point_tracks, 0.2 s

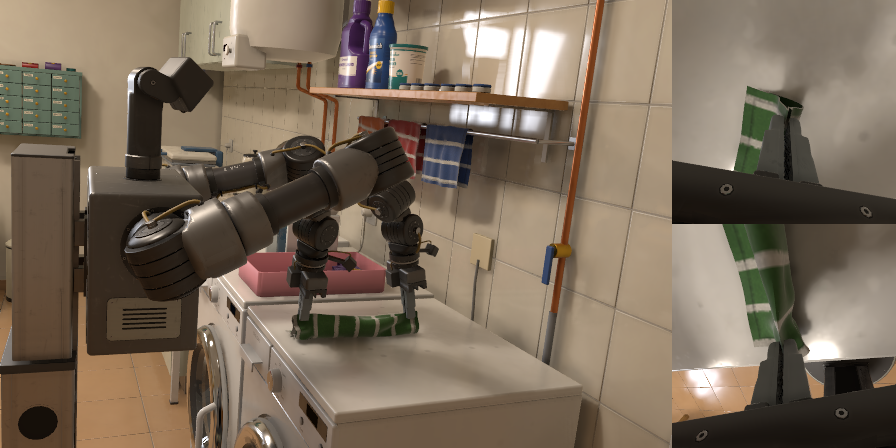R -71 196 1442, -14 90 42, 33 44 -84, 2. L 173 208 1551, 11 95 28, 36 22 -91, 3. Base. Camera 1375, 8 -98 -18
0: (309.4, 264.8, 1.393)
1: (301.2, 309.8, 1.452)
2: (304.1, 315.4, 1.433)
10: (404.2, 263.3, 1.517)
11: (410.5, 312.8, 1.540)
12: (406.0, 309.4, 1.561)
base: (0.000, 0.000, 0.000)

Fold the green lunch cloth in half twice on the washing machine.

0: (311.5, 272.2, 1.381)
1: (302.8, 316.3, 1.442)
2: (305.4, 321.8, 1.425)
10: (406.2, 268.0, 1.510)
11: (411.7, 317.3, 1.535)
12: (407.7, 314.3, 1.553)
